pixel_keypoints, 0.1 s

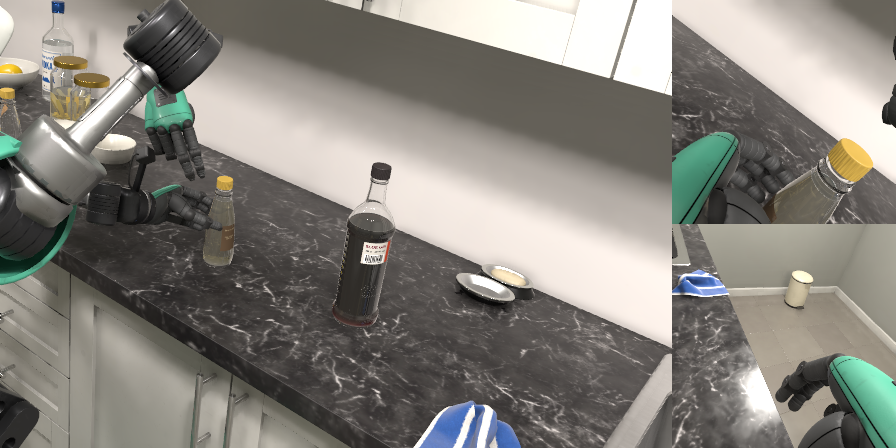R -236 -102 1293, 21 86 47, 18 44 -88, 58, tips 15 10 124, 24 83 125, 6 83 125, -10 40 66, -22 39 60. L -223 -12 1425, 85 41 33, 13 43 -89, 49, tips 16 -13 125, 22 -76 126, 4 -78 126, -12 -75 121, -28 -72 109. Camera 706, 15 -90 -41

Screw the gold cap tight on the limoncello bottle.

R337308500358394502359422498t500499500i500500500m500501500r500500500l501500499 L308444497368501490368470504t499512500i499486500m500486500r500485500l500482500
